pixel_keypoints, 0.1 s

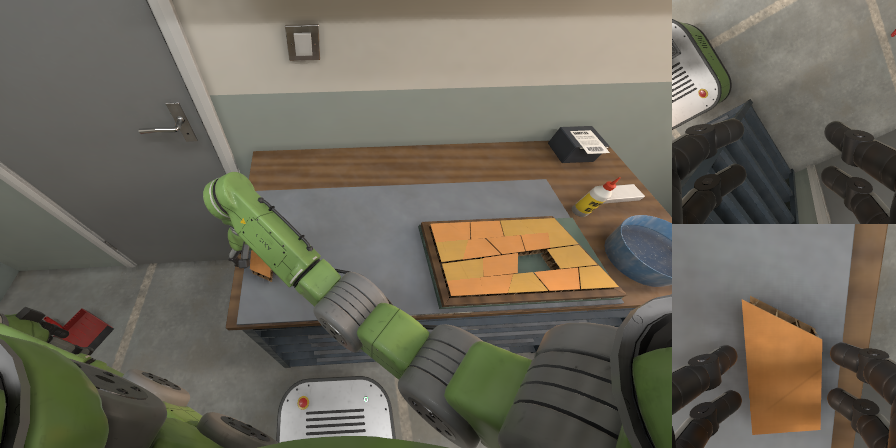R -200 87 747, 0 56 83, -100 7 -5, 64, tips 18 -40 147, 18 40 146, -18 40 147, -18 -40 147. L -533 250 556, 0 55 83, -90 -37 25, 56, tips 18 36 146, 18 -36 146, -18 -36 147, -18 37 147. Base. Head -3 56. Camera 721, 0 -56 -83

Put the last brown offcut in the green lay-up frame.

R413514507438548506411551506t500504499i500494499m500494499r500506499 L171668500217673501244703499t500499500i500499500m500500500r500500500 B500500500
